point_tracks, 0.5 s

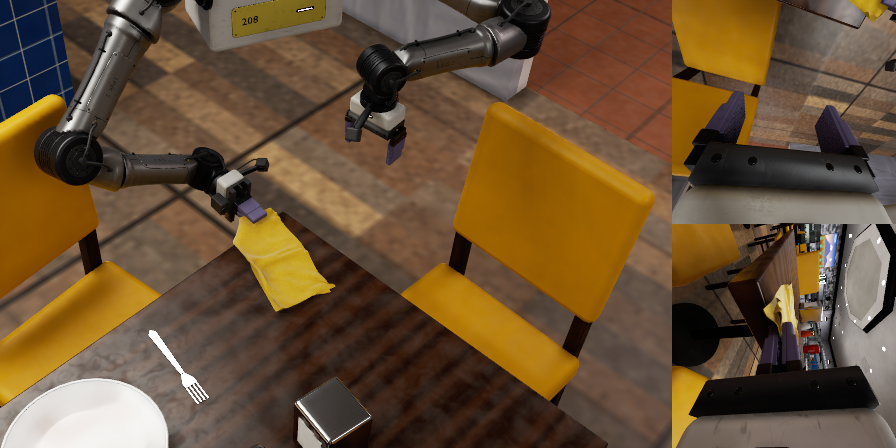R -166 -14 1882, 70 61 -39, 13 -64 -76, 2. L 73 -156 1747, -6 70 71, -78 -48 41, 88. Base. Camera 2103, 6 -70 -71
0: (218.7, 182.4, 1.929)
1: (255.3, 219.6, 1.891)
2: (256.0, 212.7, 1.874)
10: (378.1, 93.3, 1.661)
11: (350.7, 130.8, 1.769)
12: (394.9, 155.3, 1.725)
base: (0.000, 0.000, 0.000)

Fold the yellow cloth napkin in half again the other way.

0: (219.1, 171.5, 1.902)
1: (255.1, 212.4, 1.875)
2: (256.5, 206.9, 1.859)
10: (378.1, 93.3, 1.661)
11: (350.6, 130.7, 1.769)
12: (394.8, 155.3, 1.725)
